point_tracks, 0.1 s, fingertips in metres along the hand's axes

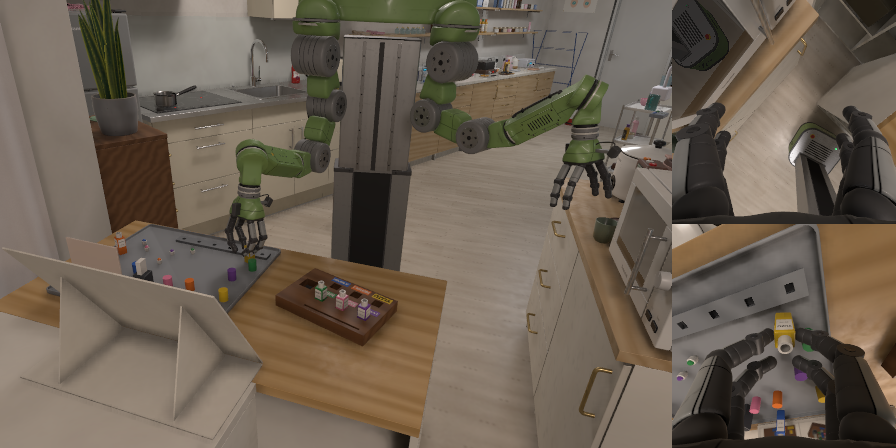R -251 66 1258, -13 95 30, 82 27 -50, 20, tips 19 -17 147, 18 19 146, -18 17 147, -18 -17 146. L 621 -67 1157, 10 95 29, -91 21 -36, 126, tips 18 74 147, 18 -74 147, -18 -74 147, -18 74 147. Base. Camera 672, 4 -90 -43
0: (247.0, 205.3, 1.222)
1: (238.4, 244.9, 1.268)
2: (249.1, 249.3, 1.248)
3 thumb: (0.019, -0.017, 0.147)
4 index: (0.018, 0.019, 0.146)
5 middle: (-0.018, 0.017, 0.147)
6 ring: (-0.018, -0.017, 0.146)
10: (583.0, 149.3, 1.122)
11: (559.2, 202.1, 1.131)
12: (600.6, 191.5, 1.183)
13 thumb: (0.018, 0.074, 0.147)
14 index: (0.018, -0.074, 0.147)
15 middle: (-0.018, -0.074, 0.147)
16 ring: (-0.018, 0.074, 0.147)
base: (0.000, 0.000, 0.000)

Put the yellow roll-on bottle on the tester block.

0: (247.0, 205.3, 1.222)
1: (239.2, 245.2, 1.266)
2: (248.3, 249.0, 1.249)
3 thumb: (0.019, -0.015, 0.147)
4 index: (0.018, 0.018, 0.146)
5 middle: (-0.018, 0.012, 0.147)
6 ring: (-0.018, -0.012, 0.146)
10: (583.0, 149.3, 1.122)
11: (559.2, 202.1, 1.130)
12: (600.6, 191.5, 1.183)
